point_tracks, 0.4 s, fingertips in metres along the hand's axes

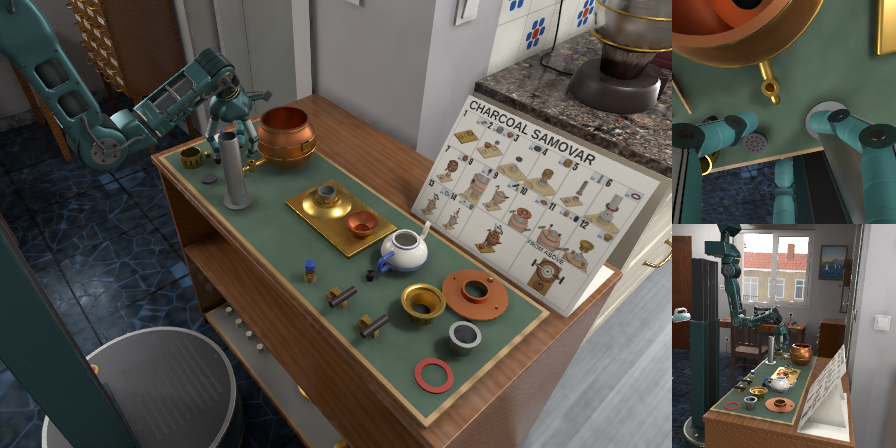R -241 -187 1187, 0 75 66, -8 66 -75, 55, tips 0 -36 152, 31 18 153, -31 18 152. Base. Camera 778, 0 -74 -67
0: (229.3, 101.7, 1.107)
1: (239.8, 138.5, 1.215)
2: (232.8, 155.1, 1.159)
3 thumb: (0.000, -0.036, 0.152)
4 index: (0.031, 0.018, 0.153)
5 middle: (-0.031, 0.018, 0.152)
base: (0.000, 0.000, 0.000)

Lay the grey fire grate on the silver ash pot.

0: (199.9, 121.8, 1.151)
1: (209.4, 155.3, 1.259)
2: (207.7, 172.2, 1.204)
3 thumb: (0.000, -0.035, 0.152)
4 index: (0.031, 0.018, 0.152)
5 middle: (-0.030, 0.018, 0.152)
